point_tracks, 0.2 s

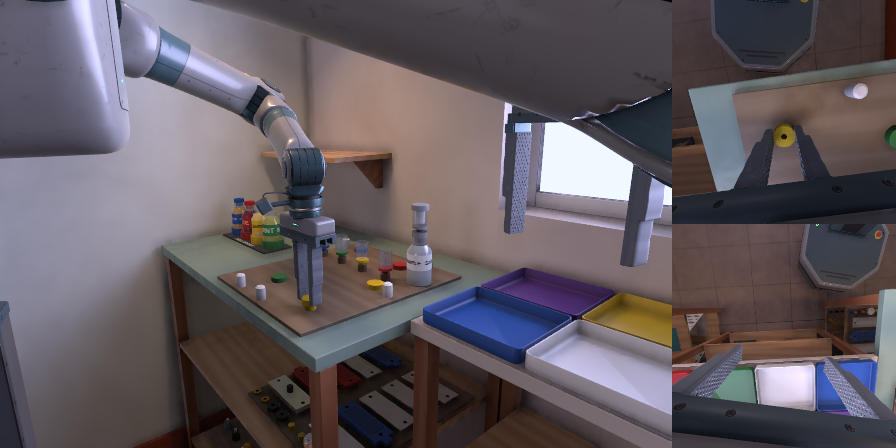R 246 12 454, 2 97 23, -43 -20 88, 128. L -54 145 857, 3 97 23, -61 -16 78, 33. Base. Camera 374, -3 -97 -23
0: (577.4, 118.9, 0.427)
1: (638.8, 252.5, 0.389)
2: (510.6, 221.1, 0.520)
10: (305.8, 237.2, 0.830)
11: (301.1, 291.0, 0.878)
12: (315.8, 298.8, 0.837)
base: (0.000, 0.000, 0.000)

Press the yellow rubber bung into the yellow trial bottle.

0: (576.8, 118.6, 0.427)
1: (638.3, 252.0, 0.389)
2: (510.2, 220.9, 0.520)
10: (300.3, 222.0, 0.861)
11: (296.9, 275.1, 0.907)
12: (309.2, 281.0, 0.870)
